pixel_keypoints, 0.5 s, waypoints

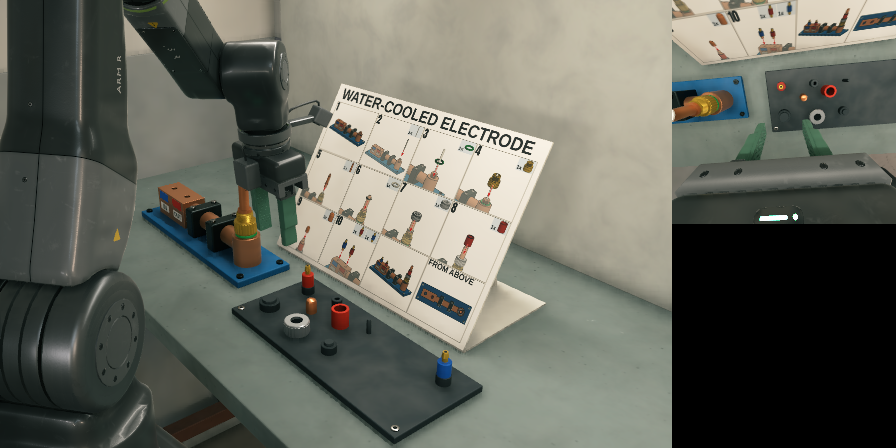R -84 6 980, 6 88 47, 63 34 -70, 52. Base. Camera 555, 0 -91 -42

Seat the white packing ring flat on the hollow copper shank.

R456483466445588463475621461 B500500500
